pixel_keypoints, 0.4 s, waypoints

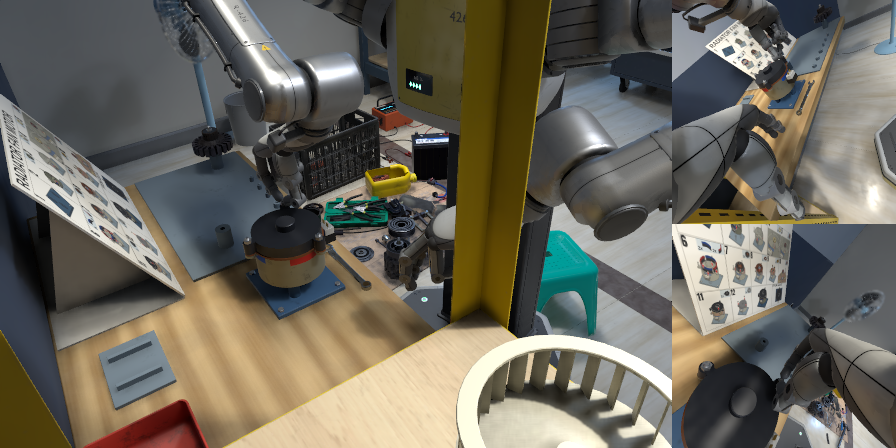R -81 -36 850, 8 82 57, -69 -36 63, 0, tips 18 39 122, 19 61 123, 7 49 68, -11 45 60. L 164 76 726, 9 82 57, 97 5 -22, 104, tips 9 10 133, 26 -112 134, 7 -112 135, -11 -43 71. Base. Camera 553, -8 -82 -56

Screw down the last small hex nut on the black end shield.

R437360500453468497443460503t499495500i499506500m500498509r500499509 L624471500666588501576578499t500500501i500500500m500499500r500500500 B500500500
